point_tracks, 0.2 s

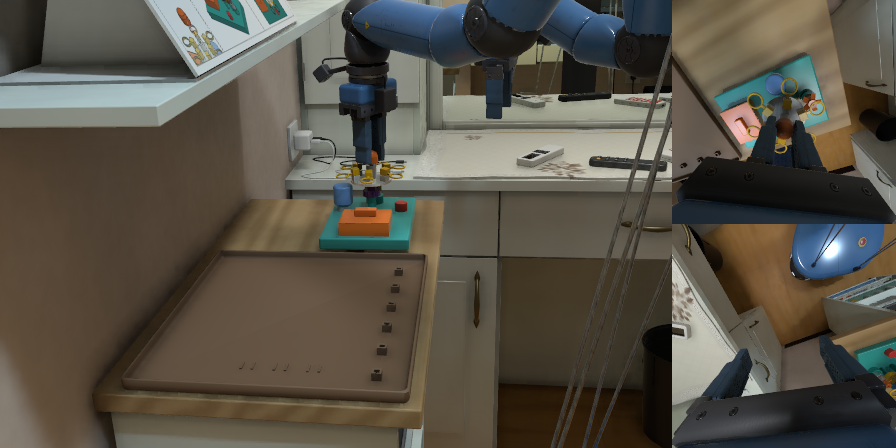R 309 -223 1510, 5 94 34, -35 34 -87, 94. L 58 -118 1343, 4 94 35, 67 -29 69, 24. Base. Camera 481, -5 -94 -34
0: (499.7, 40.9, 1.468)
1: (503.2, 99.2, 1.559)
2: (492.7, 111.7, 1.460)
10: (367.1, 82.0, 1.301)
11: (377.4, 150.1, 1.358)
12: (360.7, 156.0, 1.328)
base: (0.000, 0.000, 0.000)

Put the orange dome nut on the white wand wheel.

0: (499.5, 40.9, 1.468)
1: (503.0, 99.2, 1.559)
2: (492.5, 111.7, 1.460)
10: (367.1, 82.7, 1.302)
11: (379.7, 150.5, 1.360)
12: (358.1, 157.3, 1.325)
